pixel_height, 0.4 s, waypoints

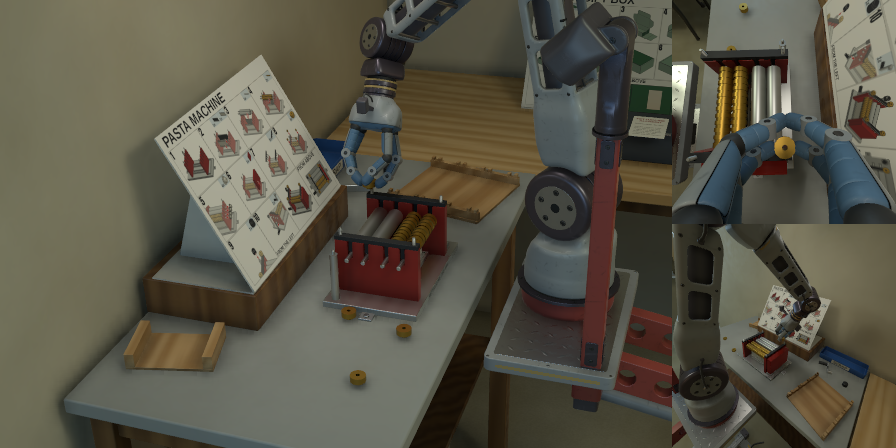R 19 814 1728, -18 87 -45, -93 -1 36, 0, tips 18 -3 146, 18 7 146, -18 18 146, -18 -17 146. Base. Camera 976, -2 46 89, 100 5 0

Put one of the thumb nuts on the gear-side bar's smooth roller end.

R368176161499500501501t500512494i500482491m500481492r500520492 B500500500
